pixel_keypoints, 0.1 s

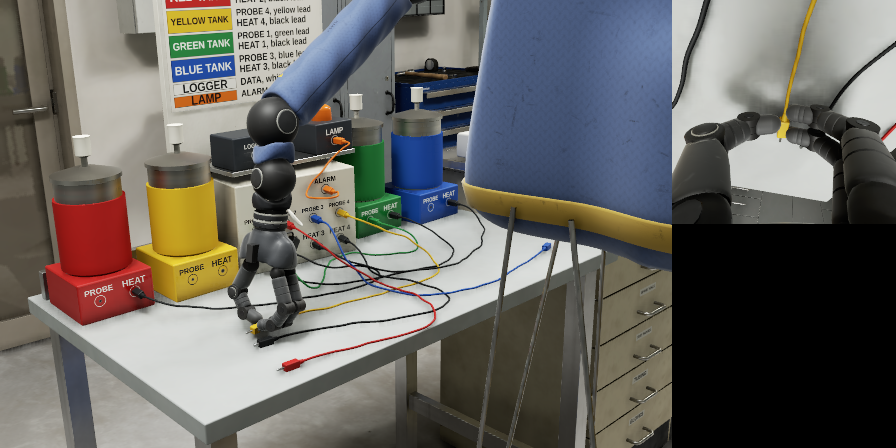R -130 181 1381, -9 98 16, 81 16 -56, 5, tips 0 -15 158, 15 12 160, -15 13 160. Base. Camera 575, -3 -96 -28

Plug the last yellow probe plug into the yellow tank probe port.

R431540497422637496429641498t500507496i500495498m500493497 B500500500
